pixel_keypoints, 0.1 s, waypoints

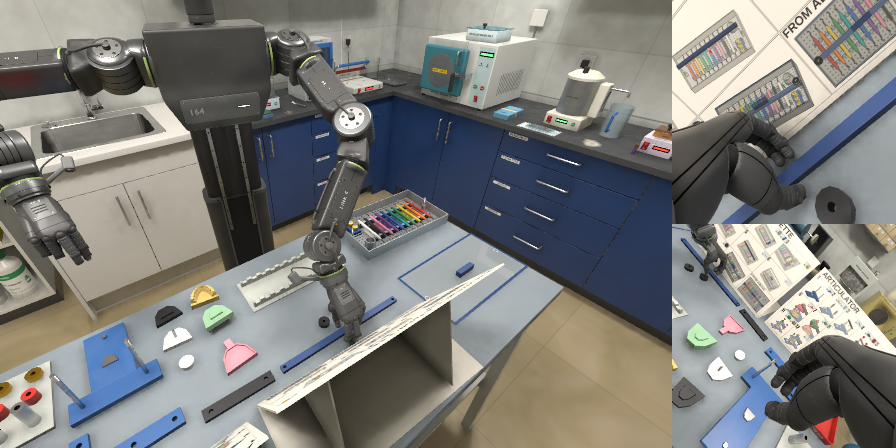R -476 56 605, 1 80 60, 75 39 -53, 13, tips 13 26 105, 20 52 106, 5 52 105, -8 34 55, -18 33 50. L 17 240 739, 1 80 59, -58 -48 66, 27, tips 13 -20 104, 20 -59 105, 5 -59 105, -8 -34 56, -18 -33 51. Base. Camera 647, 0 -80 -60

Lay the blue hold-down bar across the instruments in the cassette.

R209462500240536502247550497t500500500i500499500m500501500r500500499l501500499 L507604498501648496512666503t500496500i500504500m500504500r500500500l500500500 B500500500
